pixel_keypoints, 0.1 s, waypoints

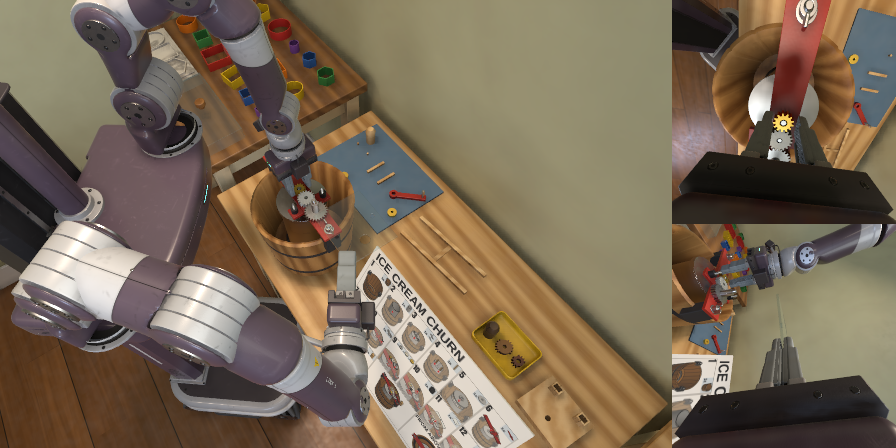R 19 60 761, 4 -86 51, -7 -51 -86, 3. L -85 -89 1021, 8 51 86, 84 -50 22, 32. Base. Camera 1078, -8 -51 -86

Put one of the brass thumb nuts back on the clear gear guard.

R508657500511556497510549503 L452378473470423476450441475 B499501500
